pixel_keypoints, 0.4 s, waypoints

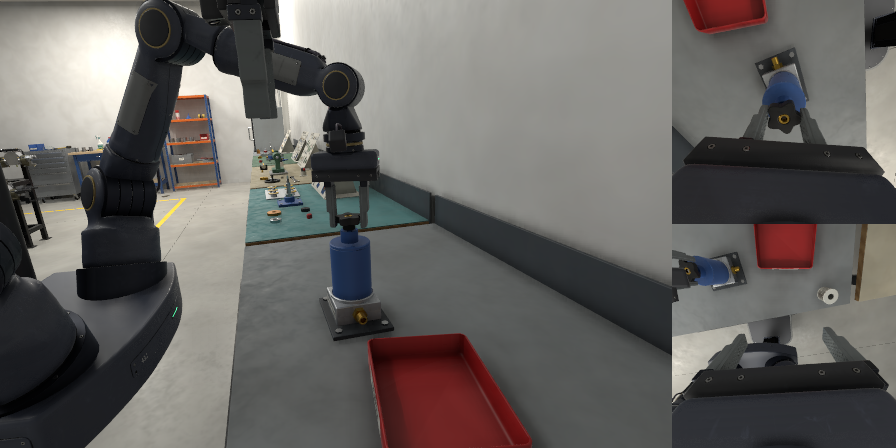R -74 -119 367, 6 96 28, 11 27 -96, 110. L 23 -7 647, 6 96 28, -97 0 23, 44. Base. Camera 1205, -6 -96 -28

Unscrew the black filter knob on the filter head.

R411129500 L508392499497498473524490527 B500500500
